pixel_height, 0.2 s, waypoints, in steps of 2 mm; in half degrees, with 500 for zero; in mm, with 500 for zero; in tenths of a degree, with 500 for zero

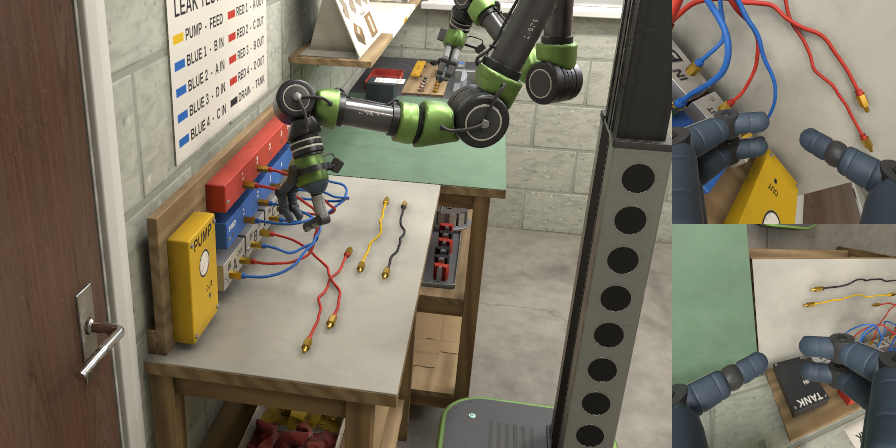R 292 469 2064, -30 90 -32, -3 -35 -94, 25, tips 0 -22 130, 12 20 131, -12 20 130. L -55 593 1356, -14 98 12, 62 18 -76, 24, tips 0 21 129, 12 -20 131, -12 -20 131. Base. Camera 1614, 1 40 92, 100 -2 0

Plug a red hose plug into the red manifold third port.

R440080572500500500501t500500500i500500500m500501500 L311255488497468495500t500500500i500500500m500499500 B500500500
